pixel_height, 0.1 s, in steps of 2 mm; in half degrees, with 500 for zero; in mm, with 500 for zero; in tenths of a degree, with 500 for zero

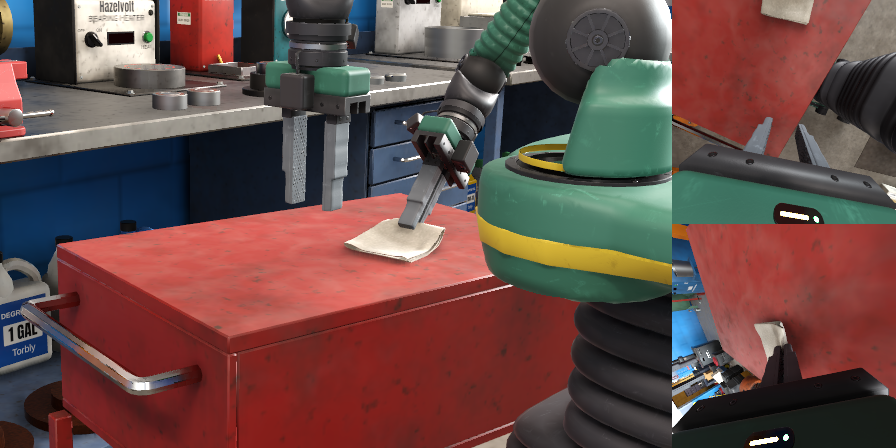R 114 331 1332, -40 74 -55, 43 68 60, 4. L -17 240 1079, 0 100 0, 80 0 -60, 41. Base. Camera 1181, 1 24 97, 100 -3 0

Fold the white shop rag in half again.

R414226421496500503502 L313194471 B500500500
